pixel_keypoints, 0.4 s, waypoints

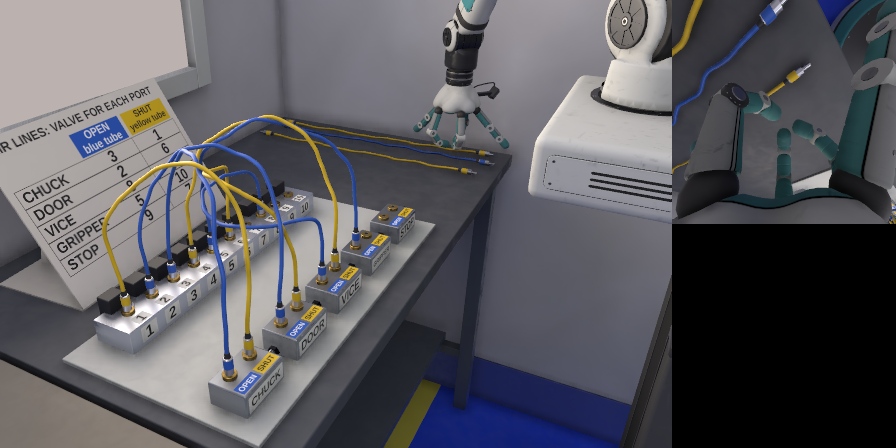R 276 -185 1417, 0 88 47, -54 39 -74, 22, tips 0 -19 133, 113 -37 129, 11 15 133, -11 15 133, -111 -36 131. Base. Camera 1442, -1 -88 -47

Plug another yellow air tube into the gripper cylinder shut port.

R625321512622390510616396514t500500501i500500500m501500501r500500500l499499498 B500500500
